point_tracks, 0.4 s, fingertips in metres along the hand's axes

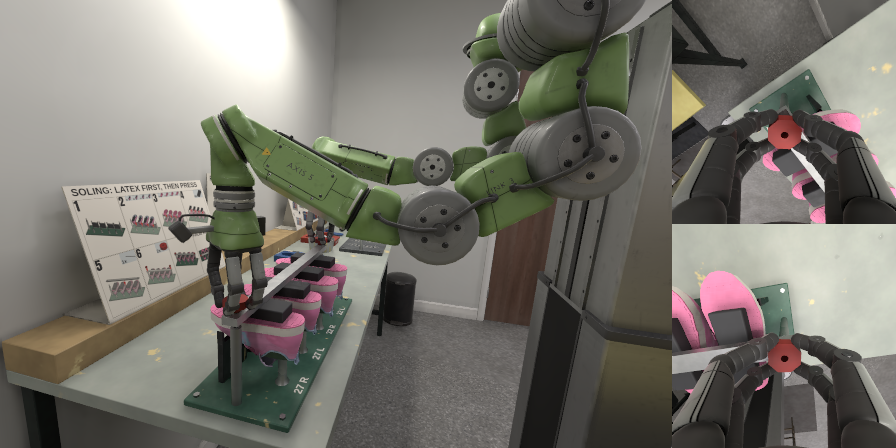R -48 44 938, -5 98 19, 38 -16 91, 13, tips 20 -13 146, 18 16 146, -18 18 146, -18 -16 147. L -161 123 495, -5 98 19, -65 -17 74, 15, tips 19 16 146, 18 -15 147, -18 -17 146, -18 17 147. Base. Camera 1219, 5 -98 -18
0: (321.0, 198.0, 0.916)
1: (317.0, 238.5, 0.924)
2: (321.6, 236.3, 0.953)
3 thumb: (0.020, -0.013, 0.146)
4 index: (0.018, 0.016, 0.146)
5 middle: (-0.018, 0.018, 0.146)
6 ring: (-0.018, -0.016, 0.147)
10: (233.9, 226.5, 0.473)
11: (230.2, 295.9, 0.508)
12: (239.4, 303.8, 0.482)
13 thumb: (0.019, 0.016, 0.146)
14 index: (0.018, -0.015, 0.147)
15 middle: (-0.018, -0.017, 0.146)
16 ring: (-0.018, 0.017, 0.147)
base: (0.000, 0.000, 0.000)

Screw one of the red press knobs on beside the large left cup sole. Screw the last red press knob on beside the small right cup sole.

0: (321.4, 198.7, 0.917)
1: (320.3, 239.9, 0.916)
2: (319.2, 236.1, 0.963)
3 thumb: (0.019, -0.024, 0.146)
4 index: (0.018, 0.026, 0.146)
5 middle: (-0.018, 0.028, 0.146)
6 ring: (-0.018, -0.026, 0.146)
10: (234.0, 226.3, 0.473)
11: (222.5, 296.7, 0.503)
12: (247.6, 302.6, 0.487)
13 thumb: (0.018, 0.024, 0.146)
14 index: (0.018, -0.025, 0.146)
15 middle: (-0.018, -0.026, 0.146)
16 ring: (-0.018, 0.025, 0.146)
